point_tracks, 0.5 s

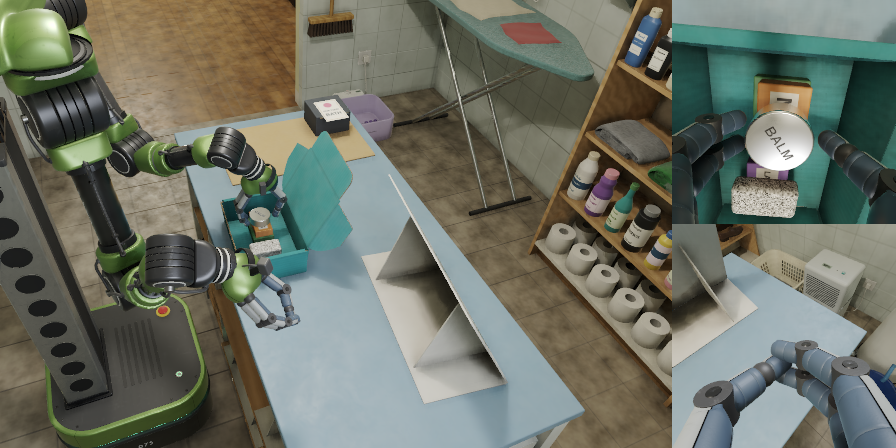R -81 167 952, 67 69 27, -37 63 -69, 0, tips 0 -2 144, 12 -2 143, -12 -2 143. L -192 -23 1402, -5 72 69, 94 -19 28, 60, tips 0 37 145, 12 -39 146, -12 -40 146. Base. Camera 1025, 6 -72 -69
0: (239.3, 273.1, 0.920)
1: (291.2, 314.6, 0.959)
2: (286.3, 323.2, 0.945)
3: (0.000, -0.002, 0.144)
4: (0.012, -0.002, 0.143)
5: (-0.012, -0.002, 0.143)
10: (258.3, 177.6, 1.319)
11: (275.3, 211.1, 1.413)
12: (244.9, 217.0, 1.391)
13: (0.000, 0.037, 0.145)
14: (0.012, -0.039, 0.146)
15: (-0.012, -0.040, 0.146)
base: (0.000, 0.000, 0.000)

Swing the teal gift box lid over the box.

0: (239.0, 273.3, 0.920)
1: (291.1, 314.6, 0.959)
2: (286.2, 323.2, 0.945)
3: (0.000, 0.019, 0.130)
4: (0.012, -0.012, 0.137)
5: (-0.012, -0.015, 0.136)
10: (257.7, 171.7, 1.306)
11: (276.4, 205.6, 1.401)
12: (242.9, 212.0, 1.377)
13: (0.000, 0.042, 0.145)
14: (0.012, -0.042, 0.146)
15: (-0.012, -0.042, 0.146)
